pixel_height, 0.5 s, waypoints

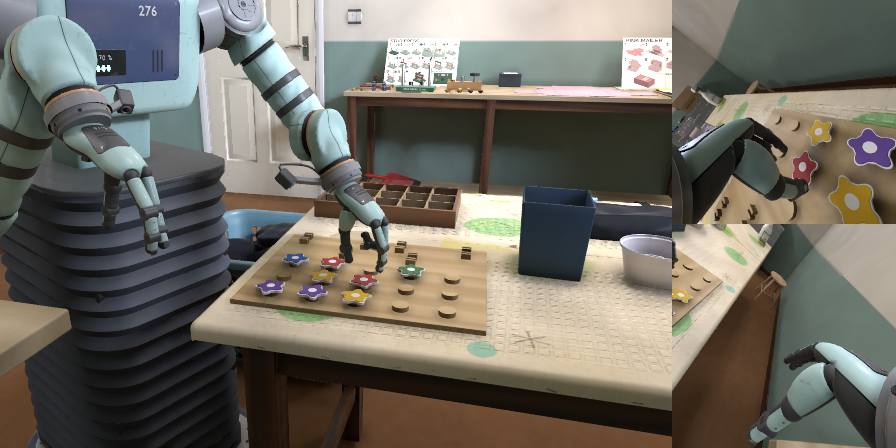R -219 193 544, 0 100 0, 77 0 -64, 81, tips 13 -10 103, 18 89 104, 3 89 105. L 41 313 744, 0 100 0, -78 0 62, 28, tips 13 -11 104, 13 -67 105, 6 -37 62. Base. Camera 364, 0 32 95, 100 0 0

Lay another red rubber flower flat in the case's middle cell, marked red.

R131230170500500500500 L364268037500500500503t500502500i500498500m500500500 B500500500
